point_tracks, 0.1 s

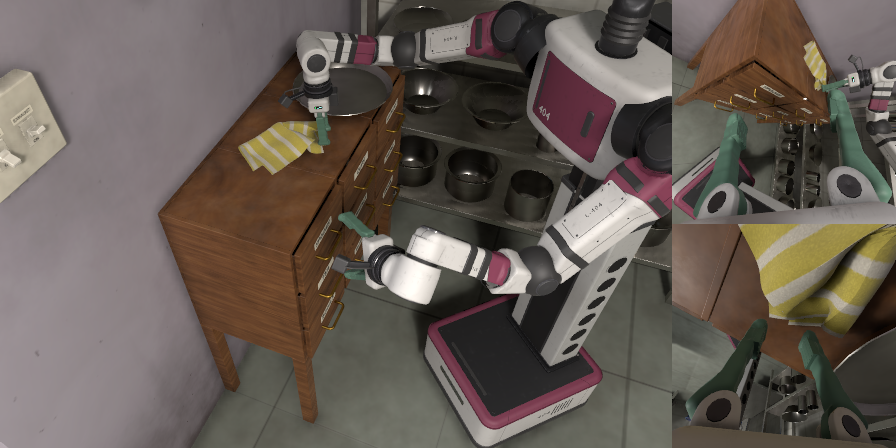R -30 -230 1395, 9 69 72, 2 -72 69, 42. L 28 42 1056, -46 -23 86, -10 -95 -31, 100. Camera 1818, -3 -67 -74
0: (317.5, 90.4, 1.309)
1: (322.5, 139.2, 1.374)
2: (323.4, 124.2, 1.417)
10: (383.2, 263.3, 0.953)
11: (346.4, 215.0, 1.037)
12: (352.5, 274.0, 1.074)

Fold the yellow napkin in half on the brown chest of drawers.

0: (317.6, 90.6, 1.311)
1: (323.2, 139.3, 1.375)
2: (324.2, 124.3, 1.418)
10: (383.2, 263.7, 0.953)
11: (346.4, 215.4, 1.037)
12: (352.5, 274.4, 1.074)
